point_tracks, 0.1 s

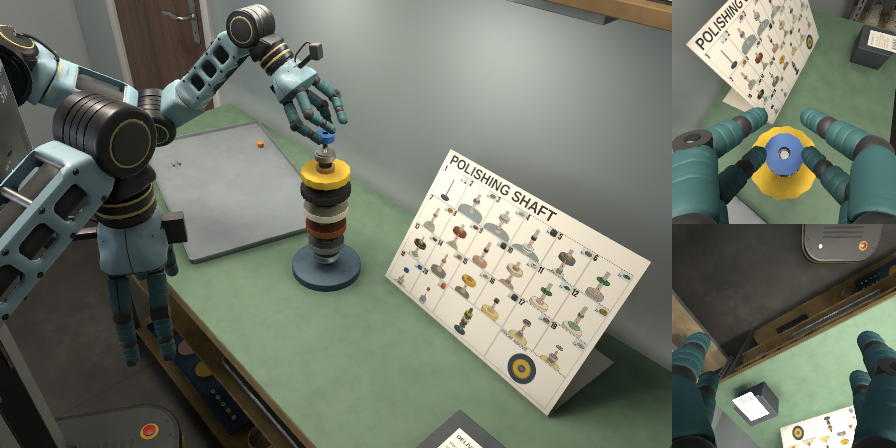R -210 94 636, -1 80 60, -20 -59 78, 112, tips 19 -66 131, 19 66 131, -19 66 131, -19 -66 131. L -13 -176 1009, 62 77 15, -49 52 -70, 25, tips 19 20 131, 19 -21 131, -19 -22 131, -19 22 132. Base. Camera 812, 0 -80 -60
0: (128.9, 221.5, 0.564)
1: (148.2, 349.7, 0.585)
2: (154.8, 267.7, 0.688)
3: (0.019, -0.066, 0.131)
4: (0.019, 0.066, 0.131)
5: (-0.019, 0.066, 0.131)
6: (-0.019, -0.066, 0.131)
10: (286.1, 72.0, 0.992)
11: (321.6, 130.8, 0.994)
12: (333.8, 121.0, 1.025)
13: (0.019, 0.020, 0.131)
14: (0.019, -0.021, 0.131)
15: (-0.019, -0.022, 0.131)
16: (-0.019, 0.022, 0.132)
base: (0.000, 0.000, 0.000)

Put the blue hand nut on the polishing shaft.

0: (128.9, 221.4, 0.564)
1: (148.1, 349.6, 0.585)
2: (154.8, 267.8, 0.688)
10: (286.4, 73.7, 0.993)
11: (321.8, 132.3, 0.996)
12: (333.9, 122.5, 1.027)
14: (0.019, -0.020, 0.131)
15: (-0.019, -0.002, 0.124)
16: (-0.019, 0.002, 0.124)
